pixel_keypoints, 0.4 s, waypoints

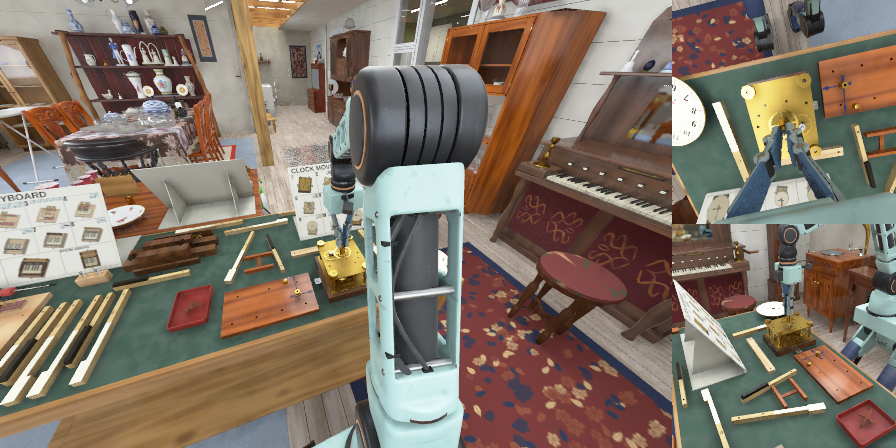R 19 51 692, 0 81 58, -93 22 -30, 9. Base. Camera 602, 0 -81 -58

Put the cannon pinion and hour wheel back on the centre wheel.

R506476504508523502502526506 B500500500
